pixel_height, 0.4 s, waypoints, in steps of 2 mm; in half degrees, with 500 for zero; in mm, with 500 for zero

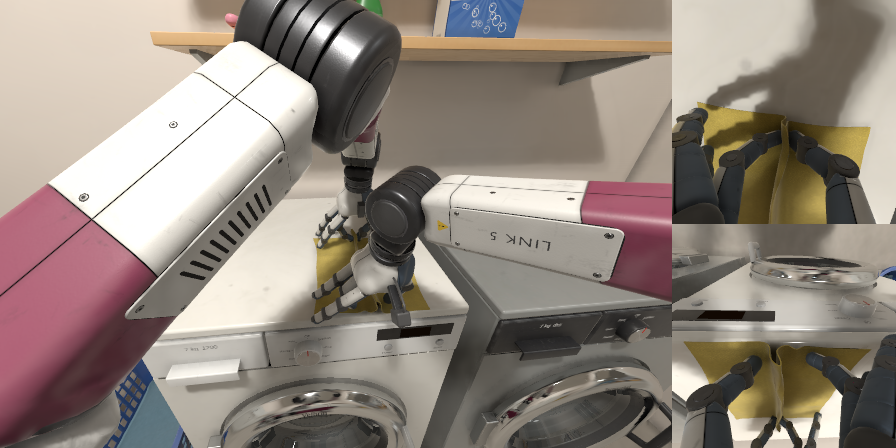R 64 342 340, -7 95 30, -98 -1 -21, 50, tips 0 -35 145, 23 103 129, 0 33 147, -23 95 135. L 46 341 560, -2 98 17, 99 -1 14, 1, tips 0 12 143, 23 -88 140, 0 -7 145, -23 -88 140. Camera 1210, 0 48 88, 100 0 0

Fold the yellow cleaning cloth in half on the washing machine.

R369297435499500503509t500495500i500500500m500504501r500504496 L353235434500500499499t500499500i500500500m500501500r500500500
